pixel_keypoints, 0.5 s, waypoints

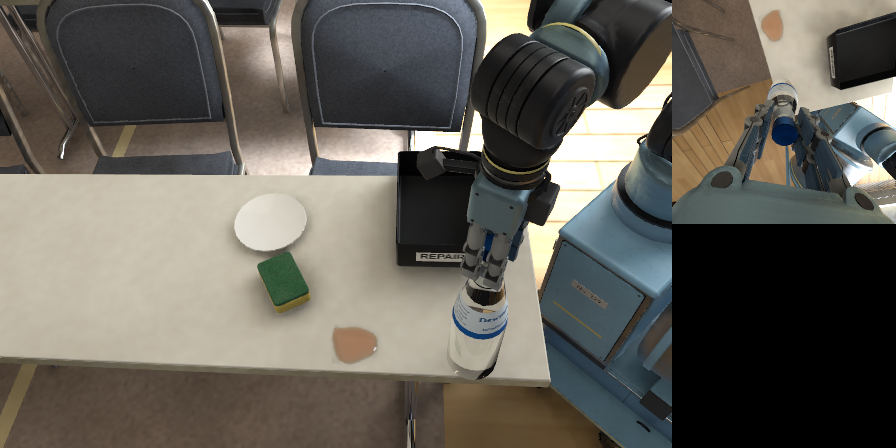R 187 39 695, 8 61 79, 54 -70 48, 36. Camera 872, -8 -60 -79

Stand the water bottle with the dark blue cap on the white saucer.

R666393463643522471659481465
